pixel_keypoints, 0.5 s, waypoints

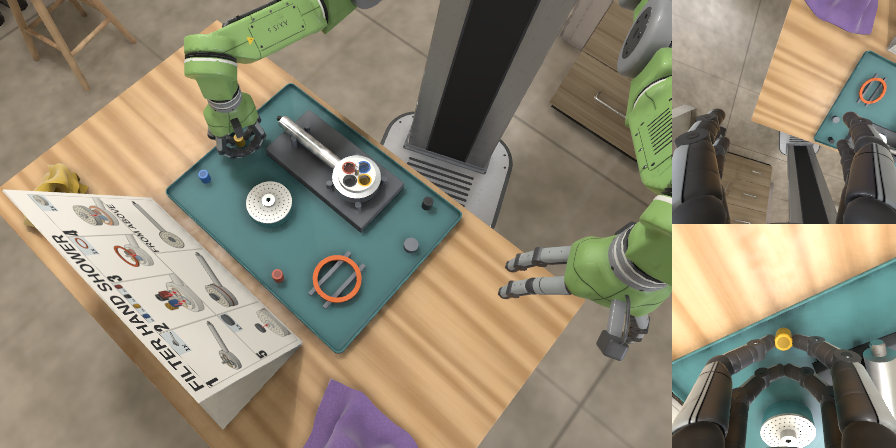R -190 -160 997, 1 38 92, 91 -39 15, 14, tips 18 -15 146, 18 15 146, -18 6 143, -18 -6 143. L 286 92 600, 1 38 92, -93 -33 15, 126, tips 18 74 147, 18 -74 147, -18 -74 147, -18 74 147. Base. Camera 887, -1 -38 -92

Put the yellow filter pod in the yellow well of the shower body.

R414309415421371425429365424t500516493i500479490m500488494r500512494 L783568500673580500793644500 B500500500
